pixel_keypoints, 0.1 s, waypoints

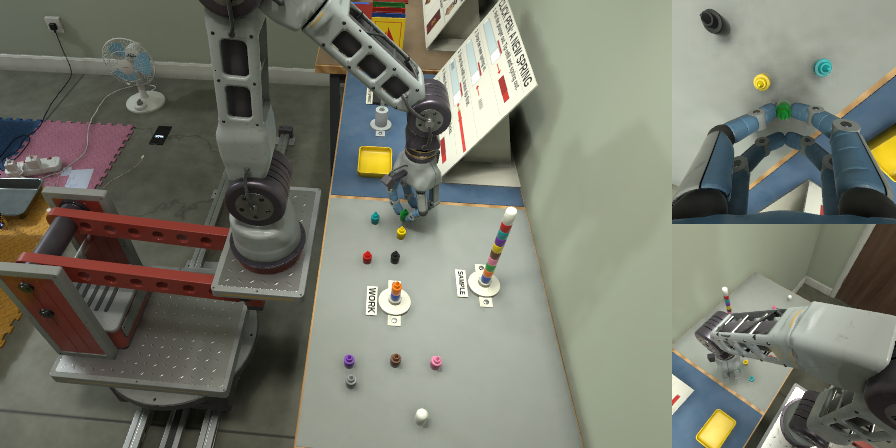R 158 -31 1031, 0 68 74, -63 -57 52, 12, tips 18 -14 146, 18 14 145, -18 7 143, -18 -6 143. Camera 771, 0 -68 -74

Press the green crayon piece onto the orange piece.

R582407459578479465571469460t500507496i500489496m500496499r500503499
